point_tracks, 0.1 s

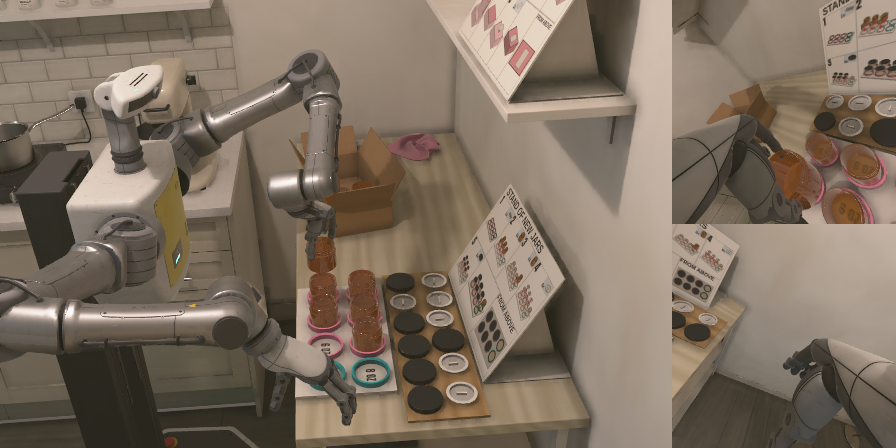R -40 296 1185, 5 86 50, 98 4 -18, 104, tips 9 -10 133, 25 112 135, 6 113 135, -11 113 131. L -34 55 1693, 0 85 52, -48 46 -75, 41, tips 12 -12 134, 17 -90 135, 7 -49 68, -11 -46 60. Base. Camera 1101, -5 -86 -50
0: (305.2, 346.4, 1.125)
1: (274.3, 399.6, 1.196)
2: (347.6, 406.4, 1.174)
3: (0.009, -0.010, 0.133)
4: (0.025, 0.112, 0.135)
5: (0.006, 0.113, 0.135)
6: (-0.011, 0.113, 0.131)
10: (320.0, 202.2, 1.630)
11: (314.2, 252.8, 1.670)
12: (327.1, 240.2, 1.716)
13: (0.012, -0.012, 0.134)
14: (0.017, -0.090, 0.135)
15: (0.007, -0.049, 0.068)
16: (-0.011, -0.046, 0.060)
base: (0.000, 0.000, 0.000)

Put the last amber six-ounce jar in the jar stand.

0: (304.9, 346.6, 1.125)
1: (274.1, 399.7, 1.196)
2: (347.5, 406.4, 1.174)
5: (0.007, 0.113, 0.135)
10: (320.0, 222.4, 1.578)
11: (315.6, 272.8, 1.621)
12: (325.9, 262.8, 1.656)
13: (0.014, -0.047, 0.127)
14: (0.020, -0.055, 0.128)
